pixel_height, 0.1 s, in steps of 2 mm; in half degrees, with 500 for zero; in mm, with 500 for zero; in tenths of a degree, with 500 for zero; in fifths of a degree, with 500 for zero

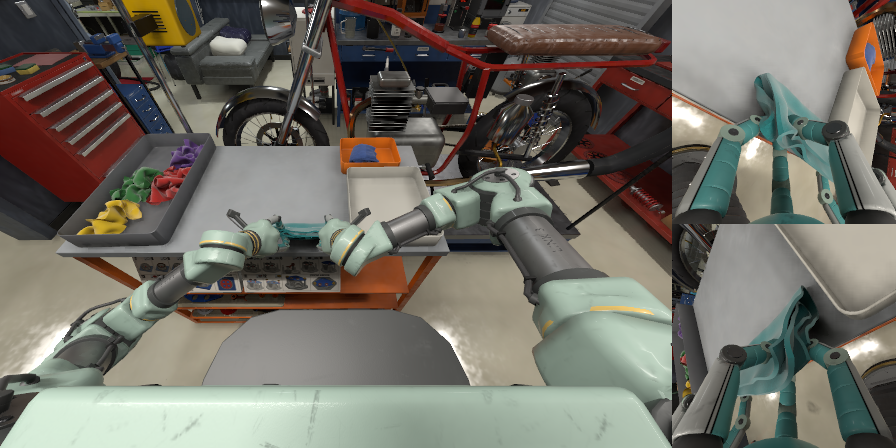R -20 524 378, -23 69 68, 22 72 -66, 13, tips 0 -10 145, 10 14 148, -10 13 148. L -159 524 376, 22 69 69, 21 -72 66, 13, tips 0 10 145, 10 -14 148, -10 -13 148. Base. Head 0 52. Camera 1489, 0 79 61, 100 0 0

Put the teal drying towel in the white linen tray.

R328229484500500500487t500518488i500492499m500492499 L280230484500500500487t500482488i500509499m500507499 B500500500 E500500
